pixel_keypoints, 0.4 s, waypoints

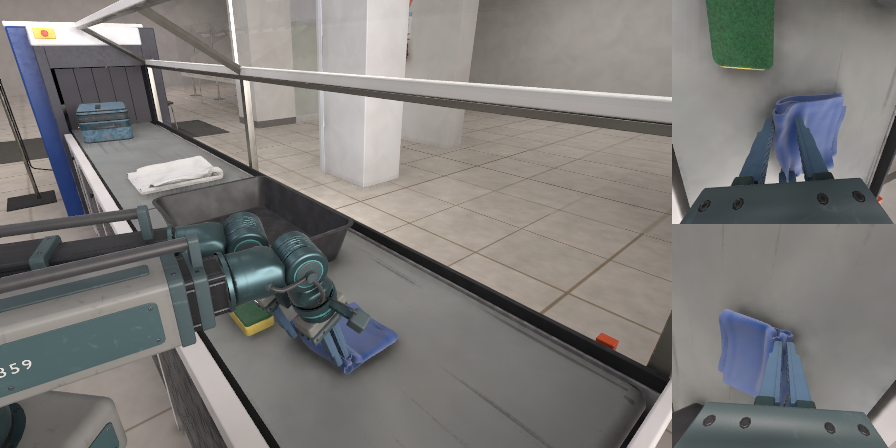R 6 230 665, 24 75 61, -65 59 -48, 6. L -72 193 733, 28 72 64, 63 -64 44, 30. Camera 529, -1 -91 -42

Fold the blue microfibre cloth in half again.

R484632500507686500498702500 L448578516484609520468640527
